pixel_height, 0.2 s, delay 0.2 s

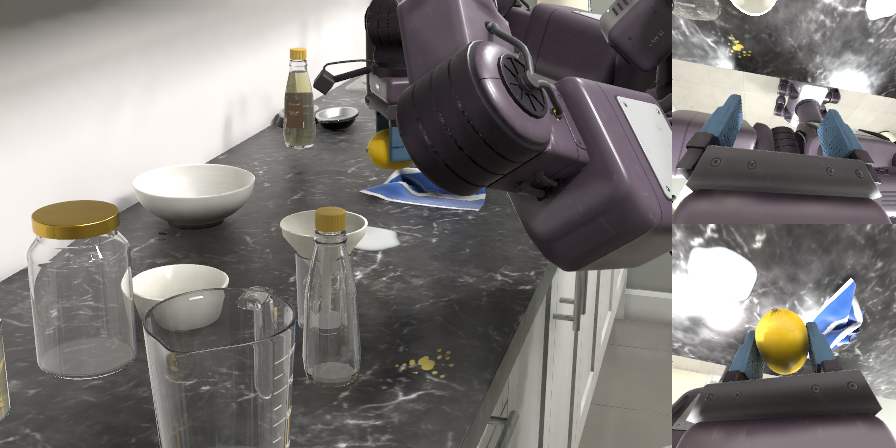R 81 386 1511, 1 100 1, -24 -1 97, 52. L 124 202 1158, 0 100 0, 33 0 94, 94. Camera 488, 0 31 95, 100 1 0

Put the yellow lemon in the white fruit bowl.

R370144105501523501494 L457057286
